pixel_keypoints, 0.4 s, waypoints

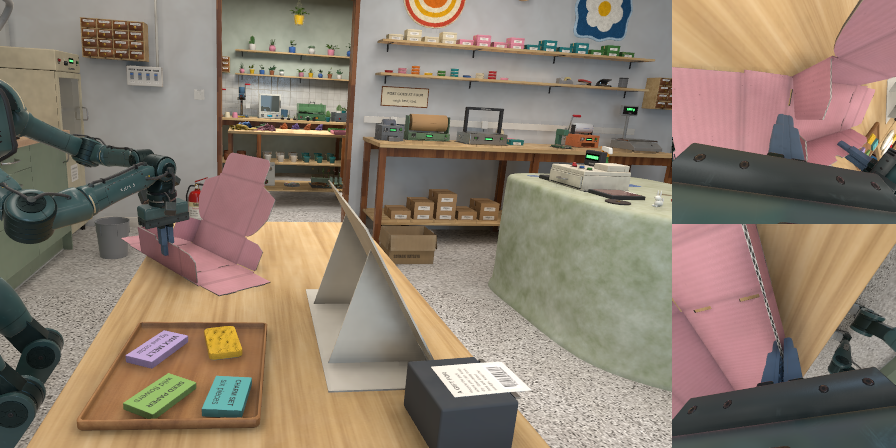R -422 64 1253, -2 94 34, -72 22 -65, 2. L -496 0 1467, 39 92 -12, 55 -33 -76, 0. Base. Camera 1244, 5 -97 -24

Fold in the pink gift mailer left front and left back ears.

R327475503334541500328543504 L335416467349476491344476495 B500500500
